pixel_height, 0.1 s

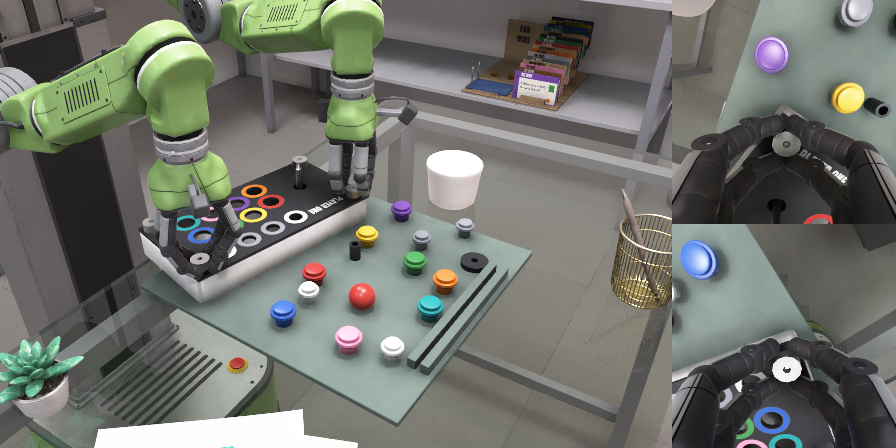R -182 482 660, 0 100 0, -92 0 -38, 6, tips 18 -11 146, 18 11 147, -18 12 147, -18 -10 146. L 15 485 840, 0 100 0, -22 0 -97, 0, tips 19 8 145, 18 -7 145, -18 -8 145, -18 8 145. Base. Camera 551, -1 55 84, 100 2 0

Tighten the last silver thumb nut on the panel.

R202258068t500500500i500500499m500500500r500500500 L353185066t500499500i500501500m500501500r500500500 B500500500
